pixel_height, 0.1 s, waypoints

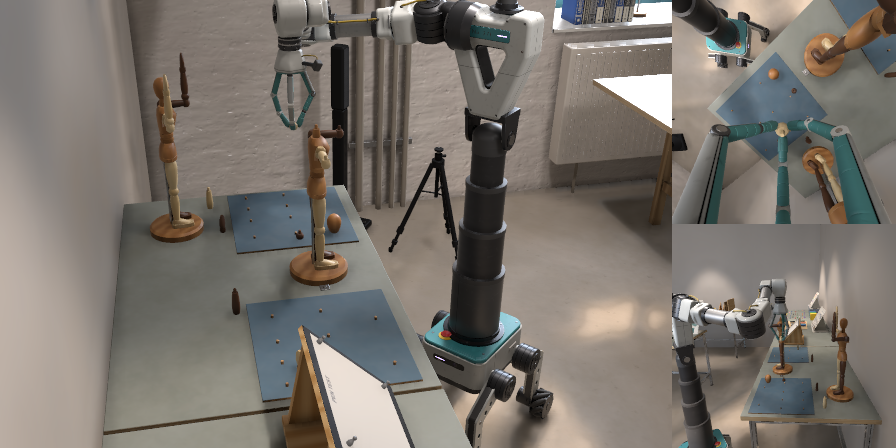R -118 737 1953, 0 100 0, -87 0 -49, 16, tips 0 -17 199, 12 5 199, -12 5 199. Base. Camera 1050, 0 47 88, 100 0 0

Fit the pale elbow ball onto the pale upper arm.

R291115338500500500485t501513496i487489494m511492496 B500501500
